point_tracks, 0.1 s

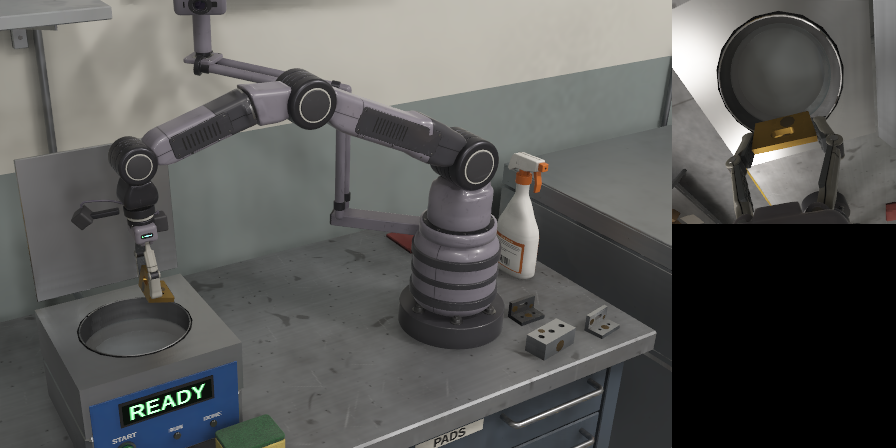R -289 87 1365, 2 89 45, -45 -39 81, 60. Camera 919, 1 -90 -43
0: (138.5, 209.0, 1.311)
1: (155.3, 290.6, 1.333)
2: (141.0, 267.9, 1.397)

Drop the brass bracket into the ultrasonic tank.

0: (129.3, 216.5, 1.311)
1: (144.9, 295.9, 1.338)
2: (133.5, 277.0, 1.391)
